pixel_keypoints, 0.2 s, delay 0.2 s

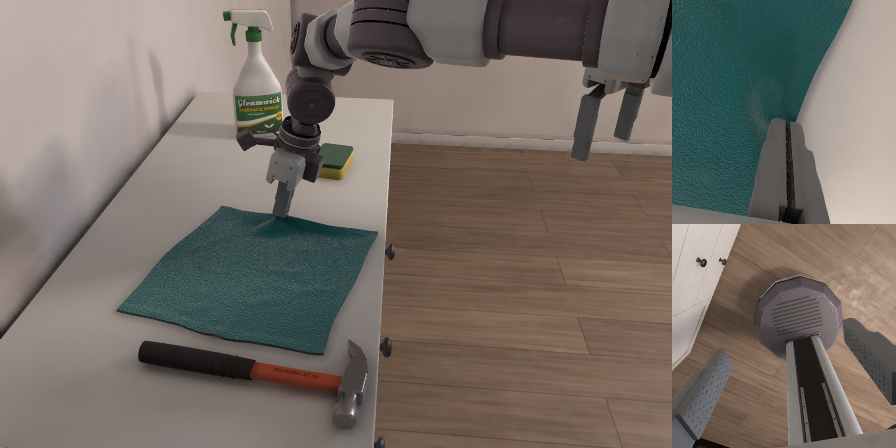R 390 -123 929, 0 85 53, 77 -33 54, 104. L -94 -13 1062, -25 79 56, 27 -50 82, 2. Camera 1394, 1 -85 -53

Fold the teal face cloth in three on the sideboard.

R783254501740391501786358501 L453393479441482479437489483
